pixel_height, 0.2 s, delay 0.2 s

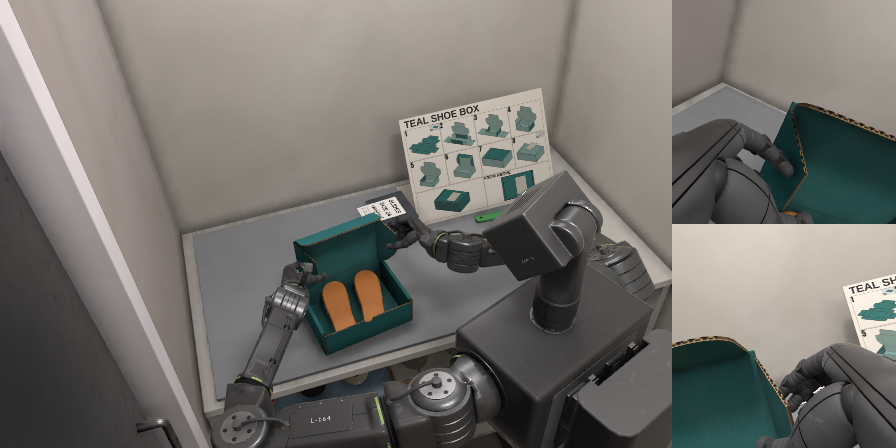R 37 1004 1059, -85 49 17, 6 -23 97, 31, tips 13 18 104, 18 62 105, 3 61 105, -11 61 102, -23 63 92. L -135 999 956, 62 50 61, 74 -11 -66, 50, tips 13 -18 104, 18 -63 105, 3 -97 104, -11 -61 102, -23 -63 91. Base. Camera 1203, -6 67 74, 100 9 0

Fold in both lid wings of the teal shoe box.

R389237197501495499499t500500500i500498500m500501500r500500500l500500500 L310272207495517490499t500500501i500500500m500500500r500500500 B500500500
